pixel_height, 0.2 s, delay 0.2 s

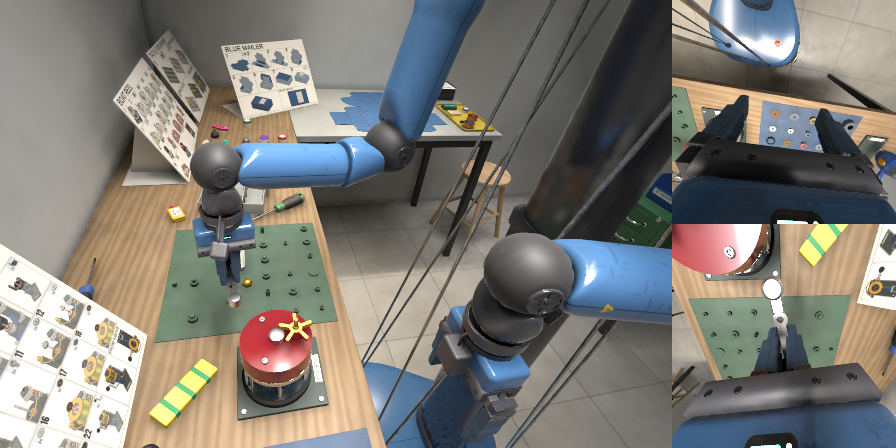R -152 507 479, 0 100 -3, -93 -1 -37, 13. L 202 453 244, 0 100 0, 21 0 -98, 94. Base. Camera 645, 6 61 79, 100 -9 0

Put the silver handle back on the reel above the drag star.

R261285174502478500487 L456391192
